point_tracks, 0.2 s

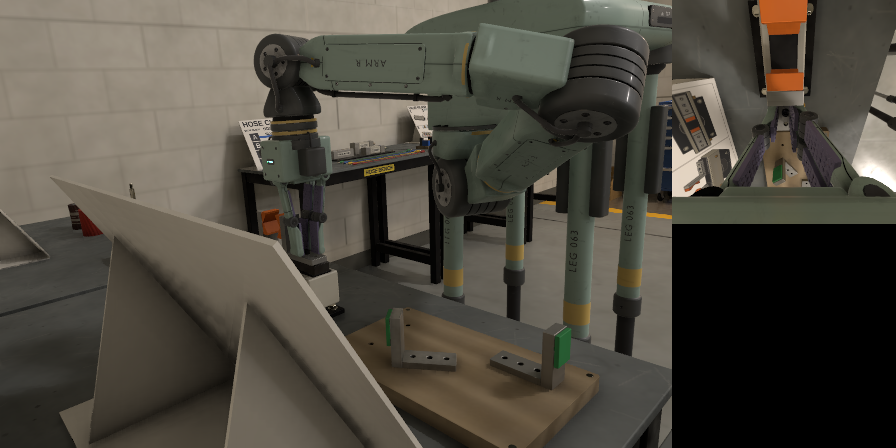R -45 25 690, 7 97 24, 78 -20 59, 14. Base. Camera 315, -7 -97 -24
0: (295.9, 157.2, 0.661)
1: (293.6, 243.3, 0.680)
2: (313.0, 238.0, 0.700)
base: (0.000, 0.000, 0.000)

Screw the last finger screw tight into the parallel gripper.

0: (296.2, 157.2, 0.662)
1: (293.9, 243.3, 0.681)
2: (313.3, 237.9, 0.701)
